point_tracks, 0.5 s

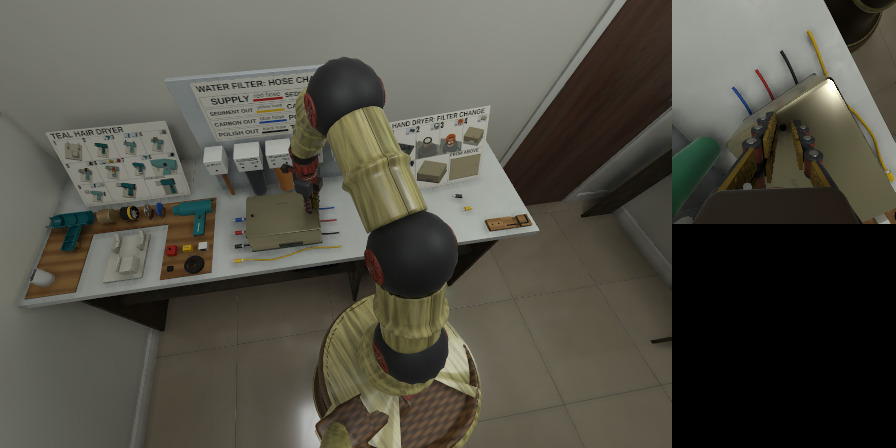R -90 -65 1045, 0 51 86, -39 79 -47, 20. Head -32 59. Camera 994, 0 -51 -86
0: (307.5, 184.5, 0.942)
1: (312.5, 201.0, 1.055)
2: (307.7, 209.4, 1.036)
head: (-0.551, 1.028)

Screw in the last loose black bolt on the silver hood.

0: (308.3, 184.3, 0.941)
1: (307.4, 201.5, 1.052)
2: (314.3, 208.4, 1.037)
